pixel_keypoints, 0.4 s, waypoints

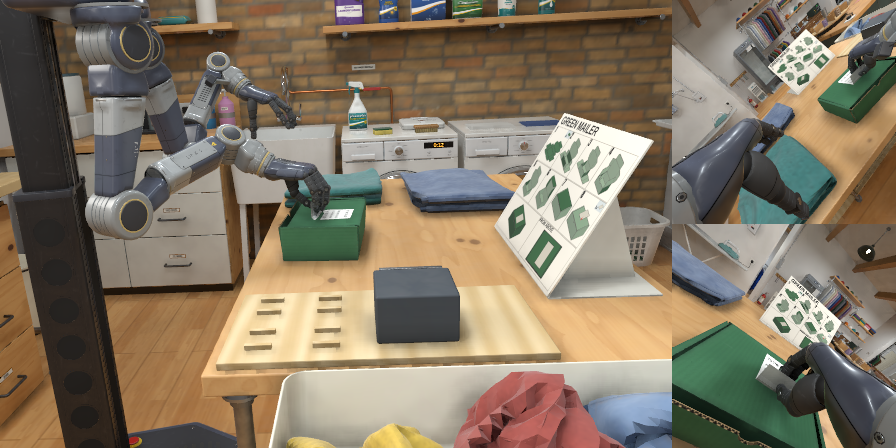R -44 -39 1324, 43 88 22, 90 -38 -22, 0, tips 15 43 120, 23 57 125, 4 59 124, -13 51 120, -28 55 109. L -180 -262 1649, 28 94 18, -88 18 43, 96, tips 15 12 123, 21 -105 124, 4 -106 125, -13 -107 122, -28 -105 102. Base. Camera 1283, -5 -96 -28

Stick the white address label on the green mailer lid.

R471398497469479503494474500t501470504i499510500m500508501r500516501l500514500 L422295500418366500452351500t500500500i500501500m500501500l500500500 B500500500
